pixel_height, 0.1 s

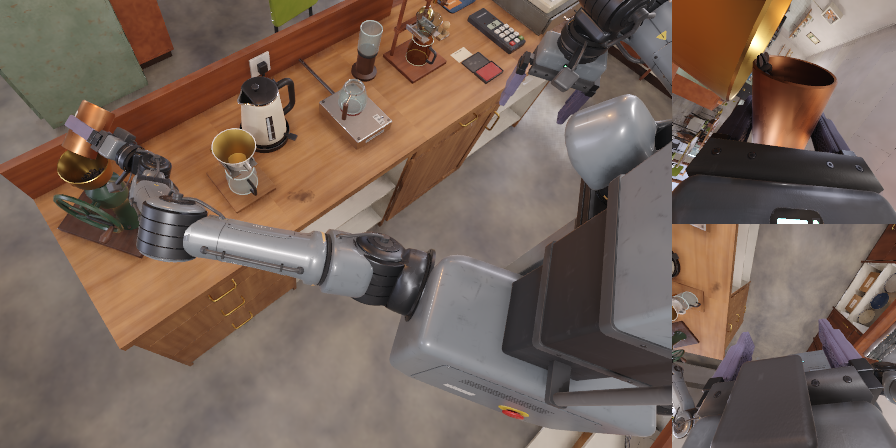R 392 525 489, 0 100 0, 94 0 -34, 94. L -540 816 613, -84 -5 54, -19 -90 -39, 74. Base. Camera 1206, 7 90 42, 100 -8 0

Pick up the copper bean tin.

R533104682 L085127390502500499494 B500500500
